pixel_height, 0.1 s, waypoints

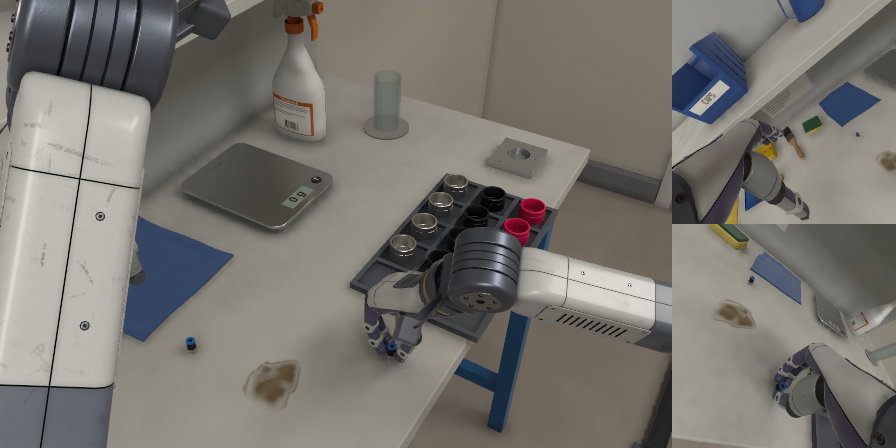R 60 690 581, 0 100 0, -71 0 70, 9, tips 15 35 124, 24 59 126, 6 59 126, -10 40 66, -22 39 59. L -205 341 395, 0 100 0, 84 0 -54, 96, tips 15 12 123, 21 -106 124, 4 -106 125, -13 -107 122, -28 -104 102. Camera 709, -1 64 77, 100 2 0

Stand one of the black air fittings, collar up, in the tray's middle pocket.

R392346020500500500494t500503500i500496500m500497500r500500500l500500500 L075241368
